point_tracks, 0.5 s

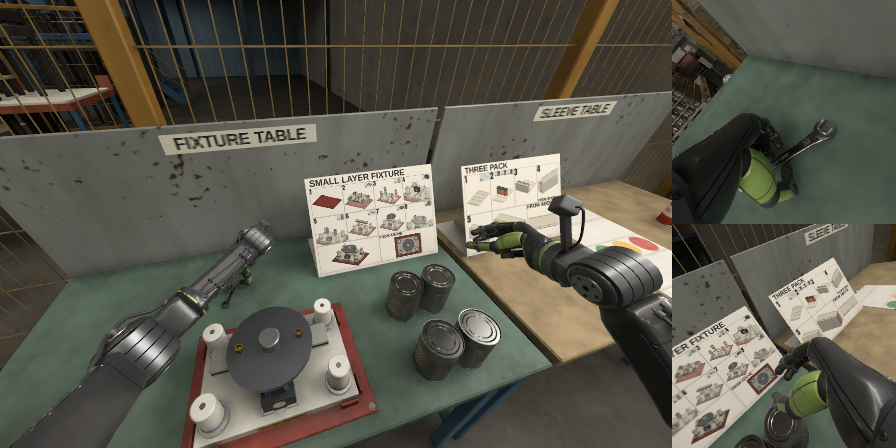R 306 35 530, -60 13 79, 68 -44 59, 23, tips 15 28 124, 24 66 126, 6 65 125, -10 41 66, -21 39 59. L -302 183 734, -2 80 60, 100 6 -5, 13, tips 17 -27 107, 18 -67 107, 6 -43 74, -10 -40 66, -22 -39 60. Base. Camera 582, 0 -80 -60
0: (545.6, 233.9, 0.435)
1: (471.6, 244.0, 0.517)
2: (478.2, 234.6, 0.542)
3: (0.015, 0.028, 0.124)
4: (0.024, 0.066, 0.126)
5: (0.006, 0.065, 0.125)
6: (-0.010, 0.041, 0.066)
7: (-0.021, 0.039, 0.059)
10: (225.1, 255.1, 0.662)
11: (240.6, 283.9, 0.734)
12: (230.0, 283.1, 0.735)
13: (0.017, -0.027, 0.107)
14: (0.018, -0.067, 0.107)
15: (0.006, -0.043, 0.074)
16: (-0.010, -0.040, 0.066)
17: (-0.022, -0.039, 0.060)
base: (0.000, 0.000, 0.000)

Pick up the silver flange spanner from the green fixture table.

0: (545.8, 234.0, 0.435)
1: (471.8, 244.1, 0.517)
2: (478.3, 234.7, 0.542)
4: (0.024, 0.066, 0.125)
5: (0.007, 0.066, 0.125)
7: (-0.022, 0.039, 0.059)
10: (224.8, 257.0, 0.664)
11: (240.3, 285.5, 0.735)
12: (229.8, 284.8, 0.737)
13: (0.017, -0.027, 0.106)
15: (0.006, -0.043, 0.075)
17: (-0.021, -0.039, 0.060)
